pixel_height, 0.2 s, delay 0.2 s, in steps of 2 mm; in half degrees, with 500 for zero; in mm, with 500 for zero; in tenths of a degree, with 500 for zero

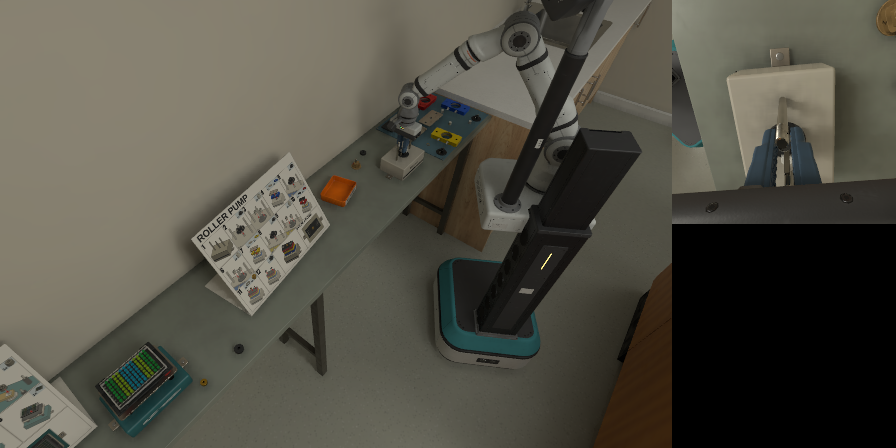R 250 970 1227, 0 100 0, -77 0 64, 12. Base. Camera 1947, 0 75 66, 100 0 0

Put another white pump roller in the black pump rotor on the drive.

R400150482500500500488 B500500500
